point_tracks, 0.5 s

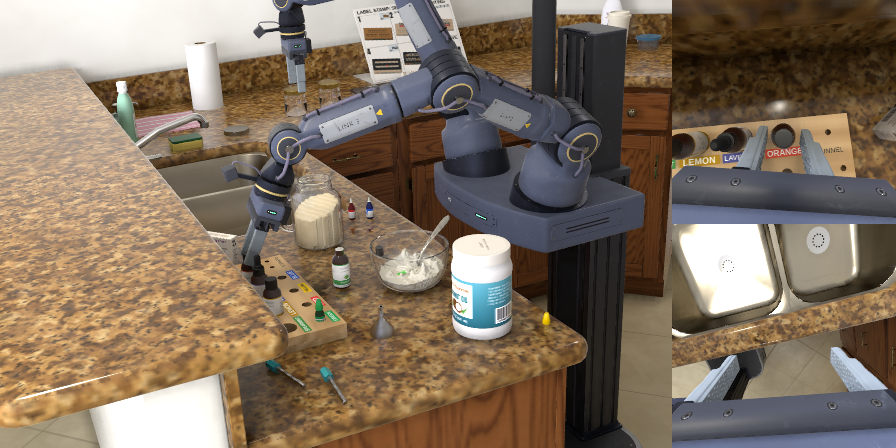R -103 -374 2310, 8 93 37, -24 -34 91, 110. L -163 57 1635, -34 91 25, -22 -34 92, 38. Base. Camera 732, -7 -93 -37
0: (291.9, 36.5, 2.266)
1: (301.2, 86.9, 2.251)
2: (291.2, 77.3, 2.369)
10: (268.4, 194.9, 1.604)
11: (246.2, 247.8, 1.661)
12: (250.2, 259.3, 1.608)
base: (0.000, 0.000, 0.000)

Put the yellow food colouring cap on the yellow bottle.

0: (291.8, 36.6, 2.266)
1: (301.1, 87.0, 2.252)
2: (291.1, 77.3, 2.370)
10: (288.5, 133.9, 1.550)
11: (267.4, 191.1, 1.611)
12: (271.8, 201.5, 1.554)
